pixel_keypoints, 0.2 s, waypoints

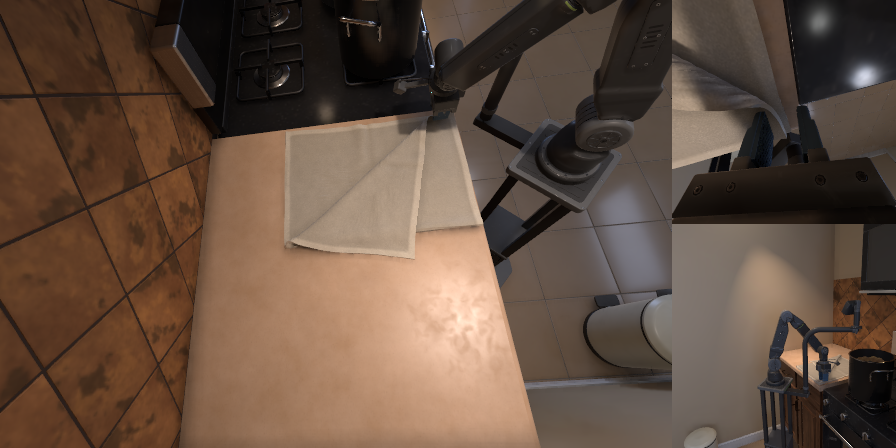R 267 -297 816, 20 21 96, -7 -97 23, 30. Camera 704, -12 -37 -92

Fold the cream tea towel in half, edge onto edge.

R606279500602335501599308499
